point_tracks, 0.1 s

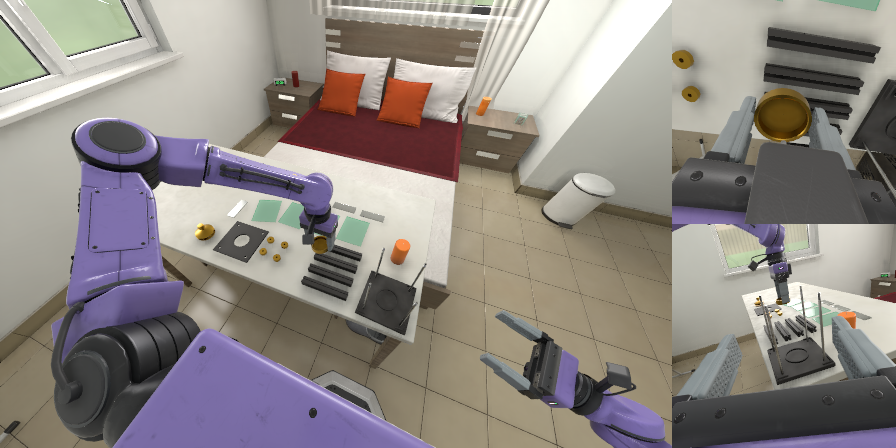R 330 232 466, -77 -51 37, 63 -60 49, 94. L -47 55 698, 0 63 77, 92 30 -25, 58. Base. Camera 696, 0 -63 -77
0: (563.9, 382.0, 0.421)
1: (488.0, 361.6, 0.438)
2: (504.2, 314.3, 0.494)
10: (317.3, 214.9, 0.605)
11: (331.4, 245.0, 0.688)
12: (308.5, 236.8, 0.708)
base: (0.000, 0.000, 0.000)

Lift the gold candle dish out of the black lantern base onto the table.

0: (564.0, 382.1, 0.421)
1: (488.1, 361.6, 0.438)
2: (504.2, 314.4, 0.494)
10: (306.8, 208.8, 0.637)
11: (320.8, 237.9, 0.721)
12: (300.4, 230.9, 0.739)
